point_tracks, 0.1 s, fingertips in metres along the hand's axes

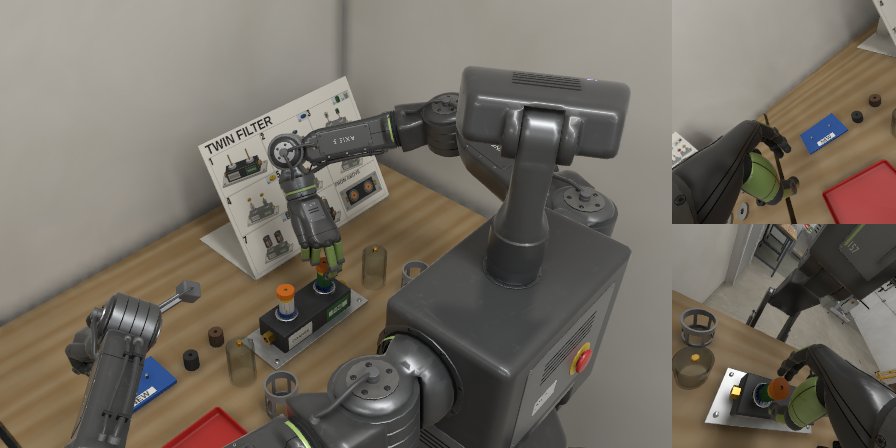R -24 74 1380, -1 78 62, 50 54 -67, 40, tips 15 19 124, 23 74 126, 7 74 125, -10 41 61, -21 40 56. L -317 221 1066, -1 78 62, 72 44 -53, 35, tips 15 -22 124, 24 -72 125, 7 -72 126, -10 -40 66, -21 -39 60. Base. Camera 1862, 1 -78 -62
0: (322.6, 211.7, 1.306)
1: (314.7, 253.0, 1.400)
2: (330.2, 271.4, 1.360)
3 thumb: (0.015, 0.019, 0.124)
4 index: (0.023, 0.074, 0.126)
5 middle: (0.007, 0.074, 0.125)
6 ring: (-0.010, 0.041, 0.061)
7 little: (-0.021, 0.040, 0.056)
10: (102.5, 316.9, 0.992)
11: (128.6, 385.2, 1.051)
12: (107.2, 364.4, 1.081)
13 thumb: (0.015, -0.022, 0.124)
14 index: (0.024, -0.072, 0.125)
15 middle: (0.007, -0.072, 0.126)
16 ring: (-0.010, -0.040, 0.066)
17 little: (-0.021, -0.039, 0.060)
base: (0.000, 0.000, 0.000)

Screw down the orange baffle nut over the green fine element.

0: (322.2, 211.6, 1.306)
1: (309.6, 256.4, 1.393)
2: (336.0, 267.9, 1.367)
5 middle: (0.006, 0.074, 0.125)
6 ring: (-0.010, 0.039, 0.064)
7 little: (-0.021, 0.039, 0.060)
10: (102.6, 317.0, 0.991)
11: (128.8, 385.4, 1.051)
12: (107.2, 364.4, 1.081)
13 thumb: (0.015, -0.021, 0.124)
17 little: (-0.021, -0.039, 0.059)
